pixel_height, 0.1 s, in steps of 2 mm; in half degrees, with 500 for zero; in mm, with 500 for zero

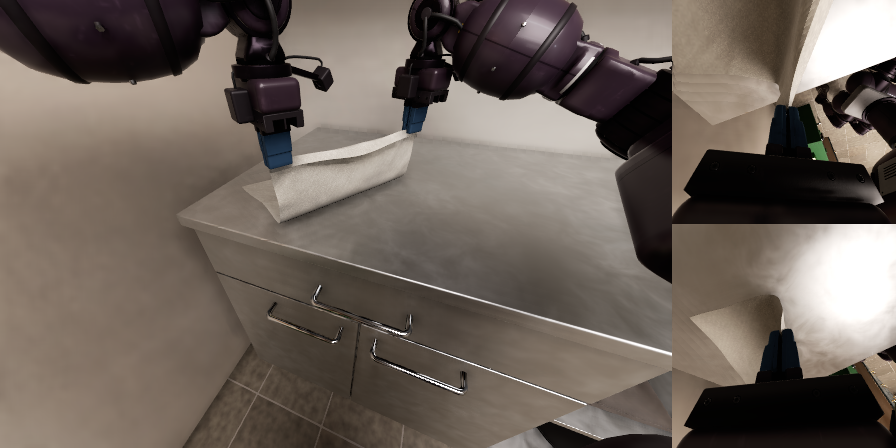R 165 130 511, 0 100 0, 56 0 -83, 2. L -89 130 333, 1 100 0, 58 0 -82, 2. Camera 1166, 0 62 79, 100 0 0

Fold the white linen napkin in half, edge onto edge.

R407123519500500500503 L273153519500500500498
